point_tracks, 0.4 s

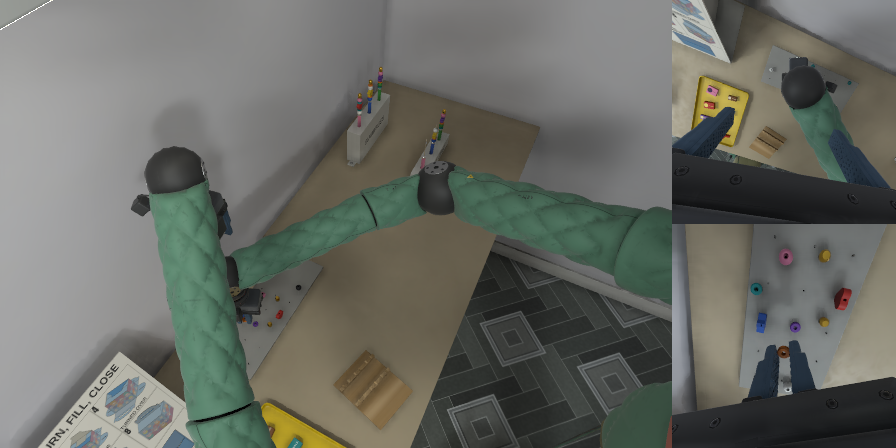R -230 238 1154, 2 60 80, 100 4 -6, 14. L -231 55 845, 2 60 80, 33 -76 56, 110. Base. Camera 1123, -2 -60 -80
0: (234.1, 295.0, 1.058)
1: (236.9, 317.1, 1.155)
2: (250.1, 317.8, 1.153)
10: (192.1, 212.3, 0.749)
11: (226.2, 226.0, 0.881)
12: (191.8, 282.1, 0.808)
base: (0.000, 0.000, 0.000)

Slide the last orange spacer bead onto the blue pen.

0: (264.9, 267.7, 1.081)
1: (265.7, 291.7, 1.178)
2: (277.5, 292.7, 1.175)
10: (193.0, 211.5, 0.749)
11: (227.0, 225.3, 0.882)
12: (192.7, 281.3, 0.808)
base: (0.000, 0.000, 0.001)
